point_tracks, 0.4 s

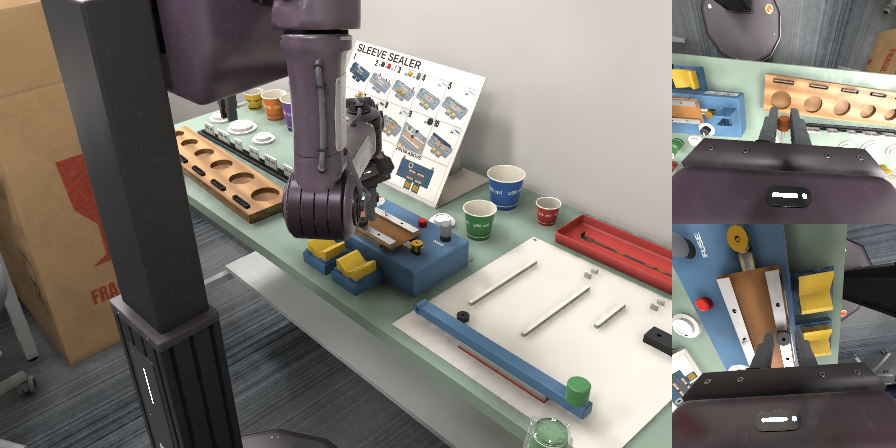R 50 -13 1328, 6 86 51, -81 34 -47, 30. L -225 -232 1440, 6 85 52, -64 -37 68, 17. Base. Camera 779, -6 -85 -52
0: (358.2, 160.5, 1.267)
1: (371.1, 212.2, 1.340)
2: (350.7, 220.9, 1.317)
10: (219.4, 56.3, 1.378)
11: (223.0, 110.2, 1.453)
12: (232.3, 114.7, 1.428)
base: (0.000, 0.000, 0.000)

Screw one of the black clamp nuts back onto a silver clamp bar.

0: (358.4, 160.9, 1.266)
1: (361.9, 210.4, 1.349)
2: (359.9, 223.5, 1.307)
10: (219.4, 56.3, 1.378)
11: (225.2, 111.2, 1.447)
12: (230.2, 113.6, 1.433)
